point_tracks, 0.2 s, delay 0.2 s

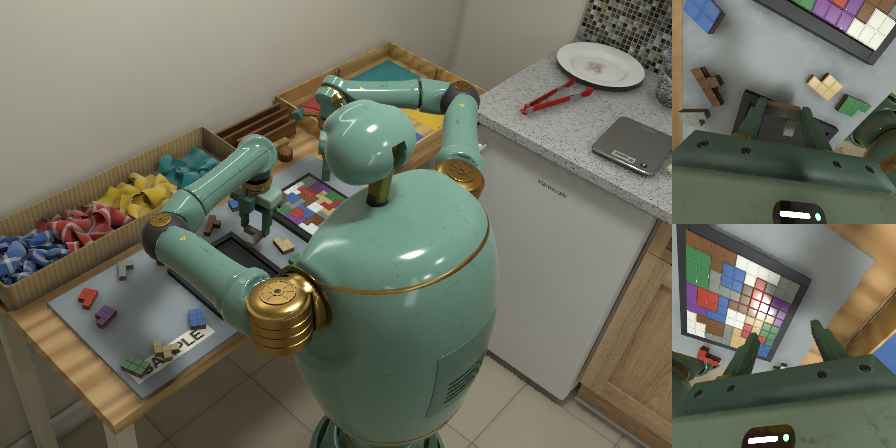R -21 -144 1843, -8 74 66, 9 -66 75, 72. L -185 5 1690, -9 73 67, 85 41 -33, 47. Base. Camera 1215, 9 -74 -67
0: (330.4, 125.4, 1.764)
1: (324.8, 176.5, 1.809)
2: (328.2, 154.4, 1.878)
10: (255.1, 185.0, 1.609)
11: (266.3, 231.2, 1.679)
12: (242.4, 219.3, 1.701)
base: (0.000, 0.000, 0.000)

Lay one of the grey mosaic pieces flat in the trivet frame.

0: (330.3, 125.5, 1.764)
1: (324.8, 176.6, 1.809)
2: (328.2, 154.5, 1.878)
10: (248.1, 211.2, 1.544)
11: (258.2, 259.3, 1.611)
12: (236.9, 245.2, 1.637)
